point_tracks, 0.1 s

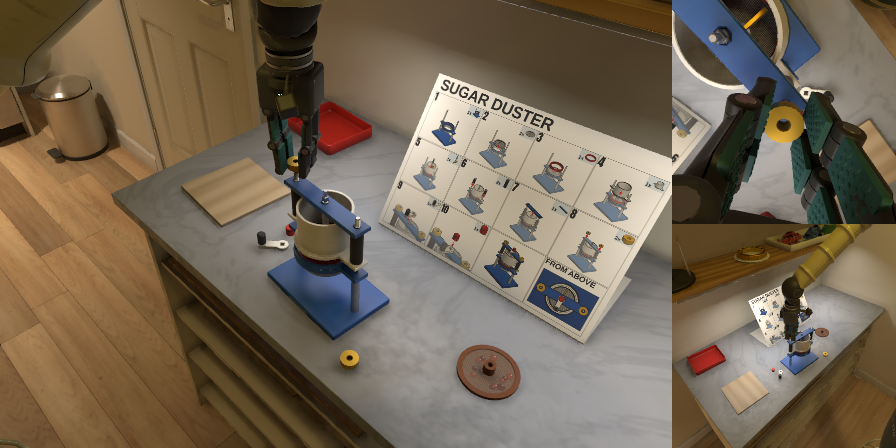R -61 -100 801, 0 76 65, -96 -19 22, 24. Base. Camera 680, 0 -76 -65
0: (290.1, 83.3, 0.723)
1: (308.5, 159.3, 0.796)
2: (281.2, 154.6, 0.806)
base: (0.000, 0.000, 0.000)

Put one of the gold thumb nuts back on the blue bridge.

0: (289.5, 87.6, 0.727)
1: (304.8, 162.3, 0.802)
2: (283.5, 158.6, 0.809)
